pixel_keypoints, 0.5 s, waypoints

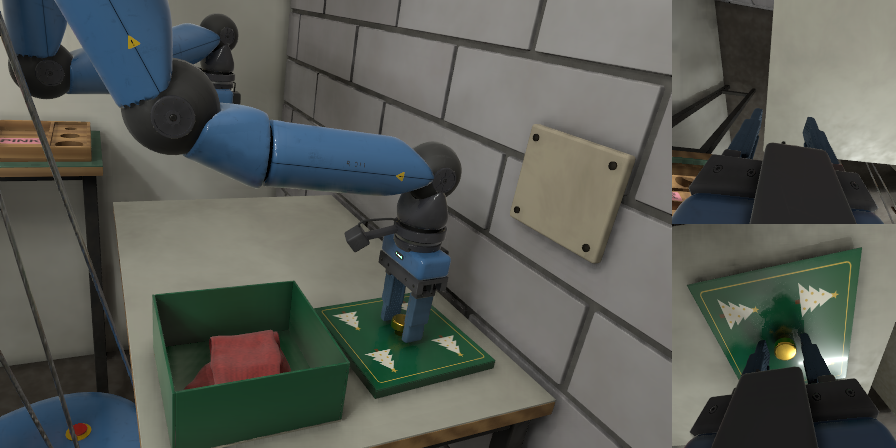R 94 139 759, -12 92 38, 45 39 -81, 46. L -253 -163 1119, -11 92 38, 35 39 -85, 60. Base. Camera 437, 12 -92 -38

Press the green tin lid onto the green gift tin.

R578538504551631506577671502 L381296500
